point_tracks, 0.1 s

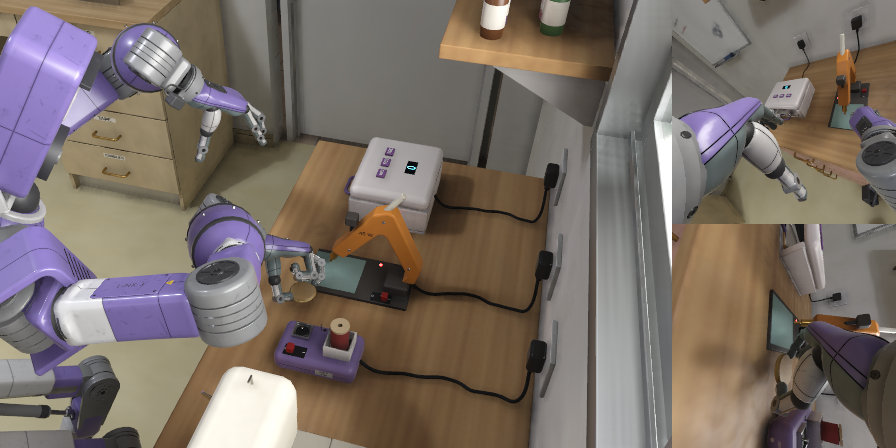R -57 131 1245, 37 92 15, 81 -39 44, 27, tips 15 18 107, 16 76 107, 6 45 64, -10 42 57. L -188 -138 1218, -1 75 66, -88 32 -37, 96, tips 15 12 123, 21 -106 124, 4 -106 125, -13 -107 122. Camera 947, 1 -75 -66
0: (279.0, 234.3, 1.227)
1: (293.0, 299.9, 1.234)
2: (314.2, 288.7, 1.255)
3: (0.015, 0.018, 0.107)
4: (0.016, 0.076, 0.107)
5: (0.006, 0.045, 0.064)
6: (-0.010, 0.042, 0.057)
10: (223.3, 86.7, 1.138)
11: (199.4, 154.8, 1.196)
12: (259.8, 137.0, 1.239)
13: (0.015, 0.012, 0.123)
14: (0.021, -0.106, 0.124)
15: (0.004, -0.106, 0.125)
16: (-0.013, -0.107, 0.122)

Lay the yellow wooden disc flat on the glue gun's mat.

0: (273.8, 228.0, 1.242)
1: (295.1, 289.6, 1.256)
2: (308.1, 281.2, 1.272)
3: (0.015, 0.022, 0.106)
4: (0.017, 0.072, 0.107)
5: (0.006, 0.044, 0.064)
6: (-0.010, 0.041, 0.058)
10: (223.2, 86.1, 1.137)
11: (199.4, 154.3, 1.196)
12: (259.8, 136.5, 1.238)
